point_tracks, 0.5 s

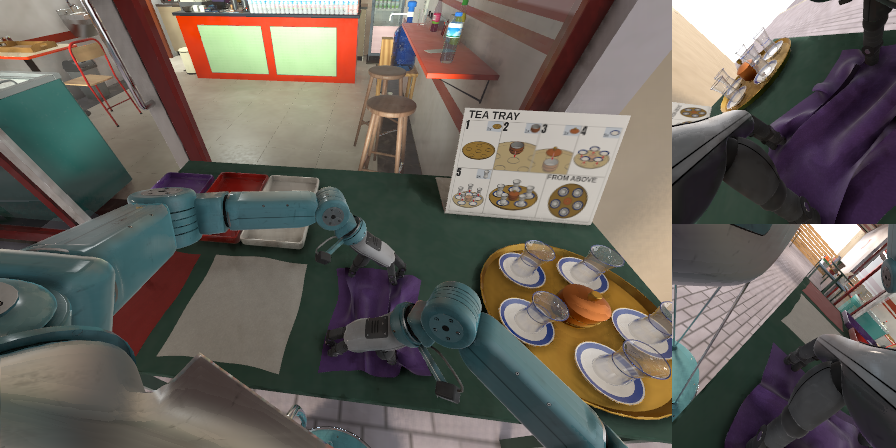R 50 254 481, -2 69 72, -99 -13 10, 96, tips 15 -12 123, 21 106 124, 4 107 125. L 92 127 602, 1 69 72, -99 -12 12, 91, tips 15 6 125, 21 -98 127, 4 -102 125. Base. Head 28 46. Camera 536, 0 -69 -72
0: (367.5, 330.1, 0.394)
1: (390.6, 358.9, 0.475)
2: (331.1, 347.9, 0.486)
3: (0.015, -0.012, 0.123)
4: (0.021, 0.106, 0.124)
5: (0.004, 0.107, 0.125)
10: (378.5, 244.0, 0.515)
11: (350.0, 271.9, 0.608)
12: (395.7, 278.4, 0.595)
13: (0.015, 0.006, 0.125)
14: (0.021, -0.098, 0.127)
15: (0.004, -0.102, 0.125)
base: (0.000, 0.000, 0.000)
head: (0.489, 0.804)

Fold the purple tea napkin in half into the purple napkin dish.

0: (367.8, 327.8, 0.387)
1: (391.3, 357.4, 0.468)
2: (331.0, 346.5, 0.480)
3: (0.015, -0.012, 0.124)
4: (0.021, 0.105, 0.124)
5: (0.004, 0.106, 0.125)
10: (378.8, 241.5, 0.509)
11: (349.3, 270.0, 0.602)
12: (396.5, 276.7, 0.589)
13: (0.015, 0.008, 0.125)
14: (0.021, -0.100, 0.126)
15: (0.004, -0.103, 0.126)
